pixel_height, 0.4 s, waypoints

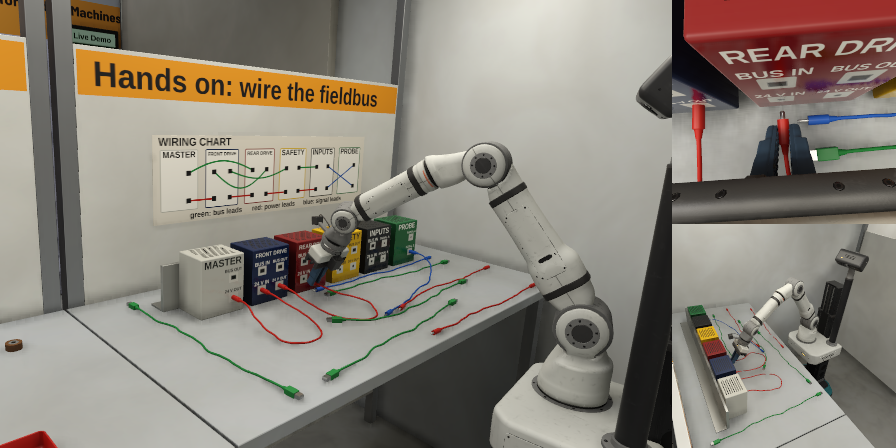R -33 461 1371, -34 88 33, 68 -1 73, 11. Base. Camera 510, 1 21 98, 100 -6 0

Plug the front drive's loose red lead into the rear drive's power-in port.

R312279048500500500489
